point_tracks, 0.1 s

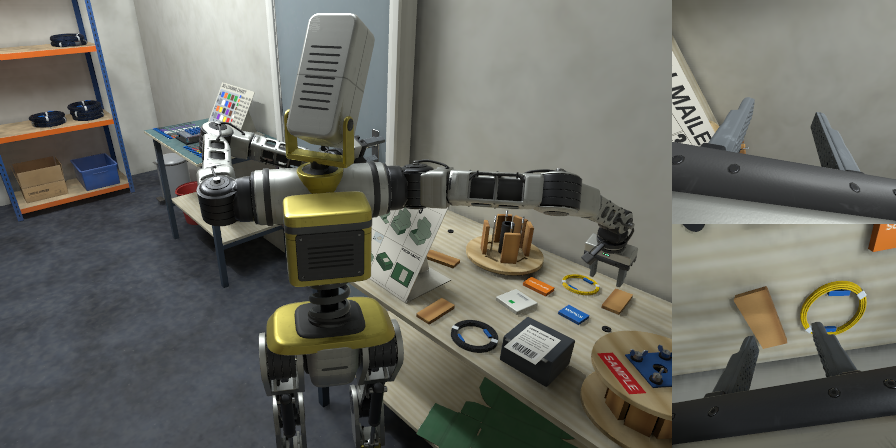R 735 143 1286, 25 75 62, -67 -33 67, 58. L 122 -223 1418, 79 -29 53, 24 -66 -71, 62. Base. Camera 1620, -2 -89 -46
0: (610.1, 244.1, 1.212)
1: (620.8, 281.6, 1.260)
2: (590.6, 270.1, 1.312)
10: (344.2, 157.3, 1.354)
11: (379.7, 137.8, 1.389)
12: (371.5, 158.9, 1.448)
base: (0.000, 0.000, 0.000)

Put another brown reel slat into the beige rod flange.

0: (617.4, 254.0, 1.203)
1: (628.4, 290.7, 1.252)
2: (597.6, 278.9, 1.304)
